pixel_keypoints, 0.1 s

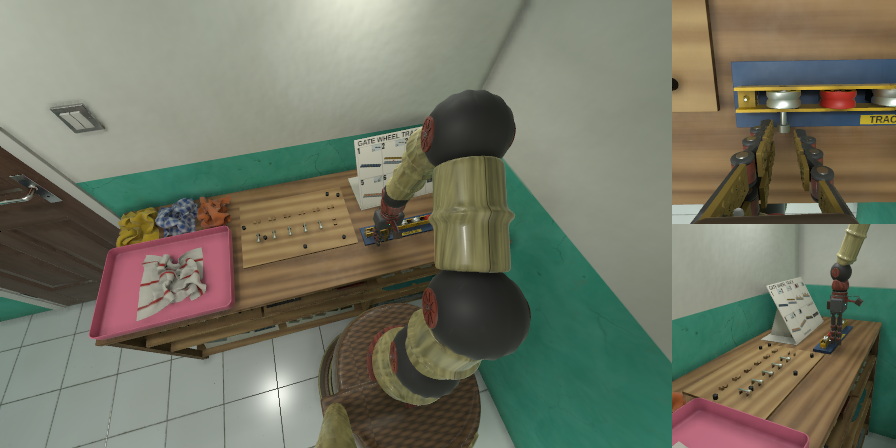R 178 56 995, 0 52 85, 96 -23 14, 23. Base. Camera 931, 0 -52 -85

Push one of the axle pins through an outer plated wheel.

R551498499 B500500500
